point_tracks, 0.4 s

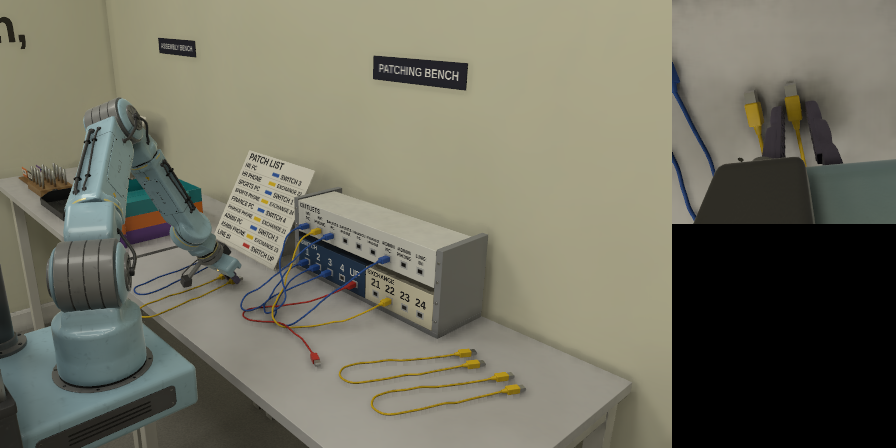R -285 140 1633, 38 65 67, 74 22 -63, 22. Base. Camera 1446, 0 -94 -33
0: (205.1, 247.5, 1.554)
1: (223.3, 273.0, 1.647)
2: (233.3, 277.4, 1.620)
base: (0.000, 0.000, 0.000)

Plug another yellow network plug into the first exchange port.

0: (205.7, 248.6, 1.555)
1: (225.6, 274.8, 1.644)
2: (232.2, 277.7, 1.626)
